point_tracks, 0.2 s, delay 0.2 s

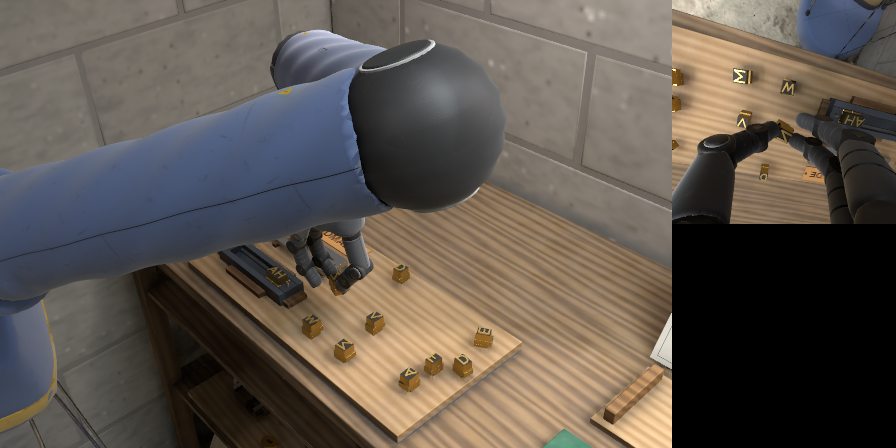R -4 80 1168, 4 79 62, -78 -36 51, 16, tips 0 -18 176, 15 24 178, -15 17 179. Camera 829, -6 -82 -57
0: (328.7, 213.4, 1.094)
1: (341.6, 280.3, 1.158)
2: (323.2, 270.9, 1.177)
3: (0.000, -0.018, 0.176)
4: (0.015, 0.024, 0.178)
5: (-0.015, 0.017, 0.179)

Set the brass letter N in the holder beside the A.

0: (289.3, 197.9, 1.133)
1: (299.3, 262.8, 1.199)
2: (295.7, 254.6, 1.216)
3: (0.000, -0.012, 0.174)
4: (0.015, 0.025, 0.178)
5: (-0.015, 0.009, 0.176)
